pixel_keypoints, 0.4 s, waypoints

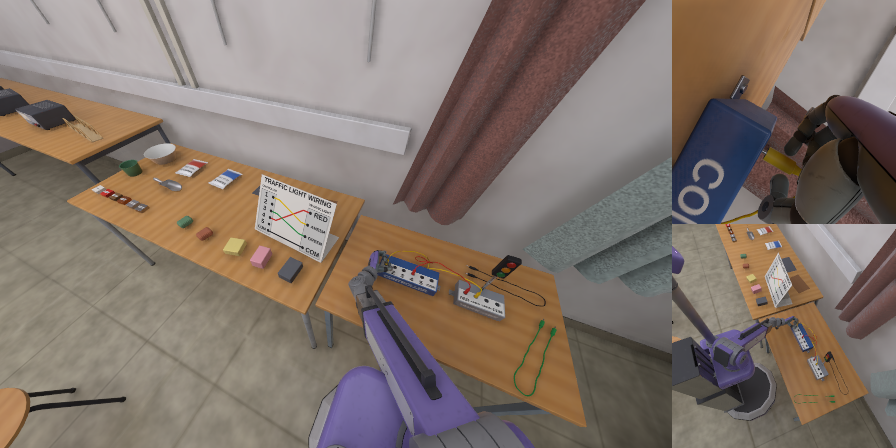R 240 162 997, 93 -4 35, -27 -71 64, 7, tips 18 29 104, 18 66 105, 6 35 85, -9 31 76, -18 31 67. Base. Head 23 49. Camera 926, 0 -66 -75

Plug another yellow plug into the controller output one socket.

R529557500553554504552551496t500505500i501493499m500501502r500501502l500502504 B500500500 E500500
